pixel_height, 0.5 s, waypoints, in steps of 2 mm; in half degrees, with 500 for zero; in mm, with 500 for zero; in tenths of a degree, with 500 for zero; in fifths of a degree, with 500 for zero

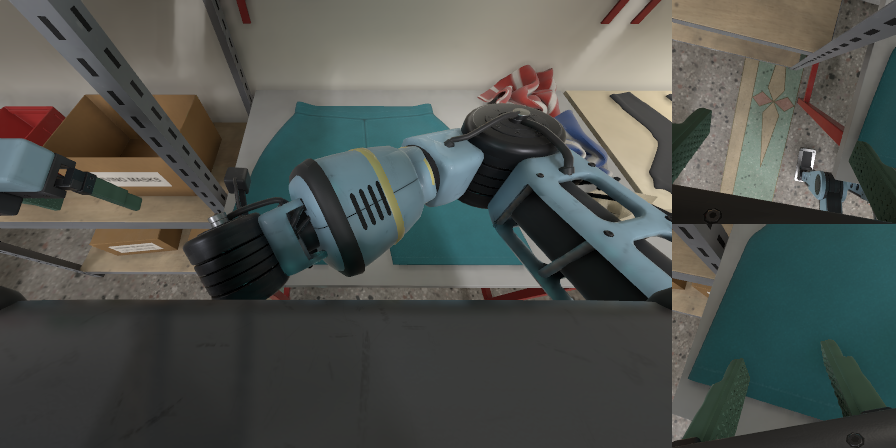R -137 371 166, -24 83 50, 90 0 44, 58. L -363 280 180, 0 98 22, 100 0 0, 110. Base. Head 0 63. Camera 1191, 0 89 46, 100 0 0

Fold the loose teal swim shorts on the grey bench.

R230244400504493501496 L054204456499500500500 B500500500
